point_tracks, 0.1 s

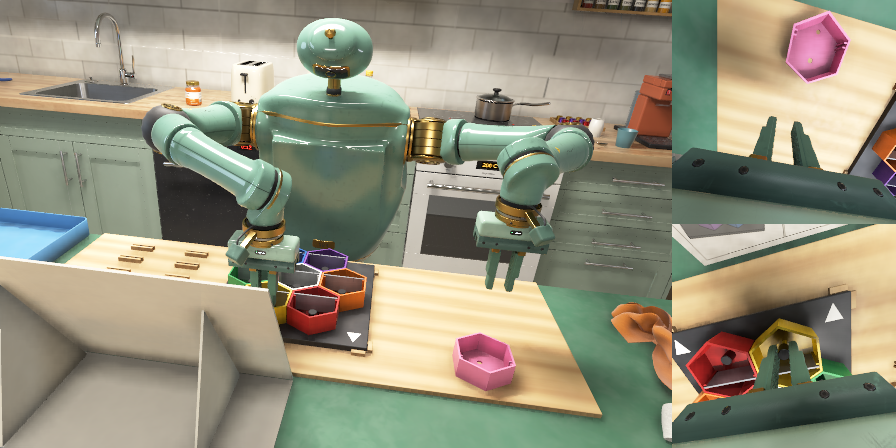R -126 132 818, -6 90 43, -99 -11 9, 15. L 283 100 805, -6 90 42, -99 -11 9, 22. Base. Camera 531, 6 -90 -42
0: (263.3, 237.6, 0.767)
1: (273.4, 299.4, 0.816)
2: (254.0, 297.0, 0.819)
10: (513.8, 218.1, 0.754)
11: (486.1, 279.5, 0.807)
12: (510.8, 282.4, 0.803)
base: (0.000, 0.000, 0.000)

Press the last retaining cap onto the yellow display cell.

0: (263.2, 237.5, 0.767)
1: (269.2, 298.8, 0.817)
2: (258.1, 297.4, 0.819)
10: (513.7, 218.0, 0.754)
11: (486.0, 279.4, 0.807)
12: (510.7, 282.3, 0.803)
